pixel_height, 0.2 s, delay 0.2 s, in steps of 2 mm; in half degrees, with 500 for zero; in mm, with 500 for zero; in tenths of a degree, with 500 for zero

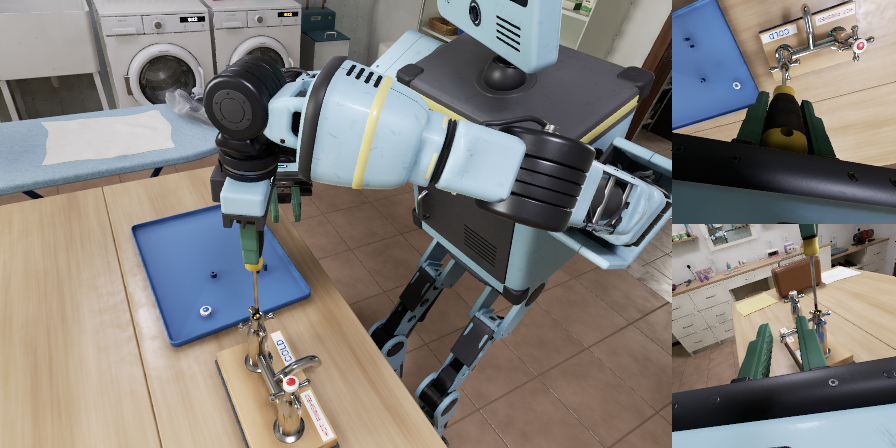R -46 473 605, 16 8 -98, -99 0 -16, 26. L -76 399 438, 0 100 0, -2 0 -100, 32. Base. Camera 1563, 5 63 78, 100 -9 0

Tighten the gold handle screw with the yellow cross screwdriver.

R285213545 L252243583499398500468 B500500500
